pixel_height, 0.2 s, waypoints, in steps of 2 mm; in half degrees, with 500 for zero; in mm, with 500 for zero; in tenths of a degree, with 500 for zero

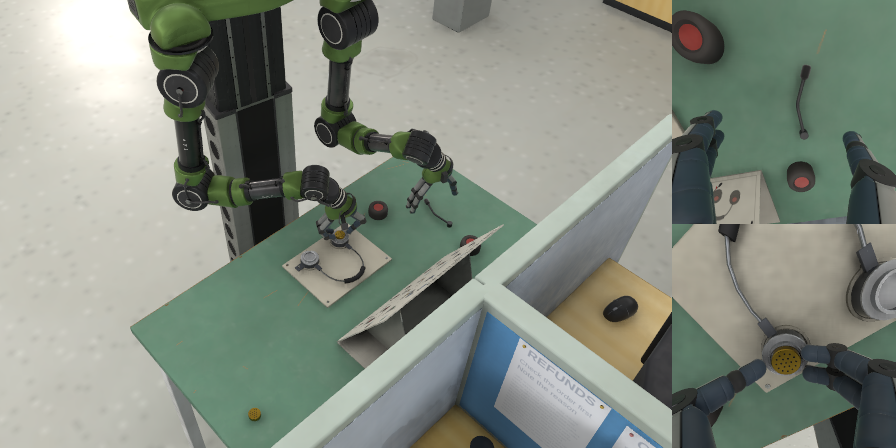R 15 1421 1253, 0 100 0, -97 0 -22, 34, tips 0 -26 129, 12 25 131, -12 25 131. L 286 1365 1343, 0 100 0, 91 0 42, 126, tips 0 75 145, 12 -74 147, -12 -74 147. Base. Camera 2307, 0 74 67, 100 0 0

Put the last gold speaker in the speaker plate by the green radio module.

R340233444500502500501t500500500i500500499m500500500 L429198471t500496500i500504500m500504500 B500500500
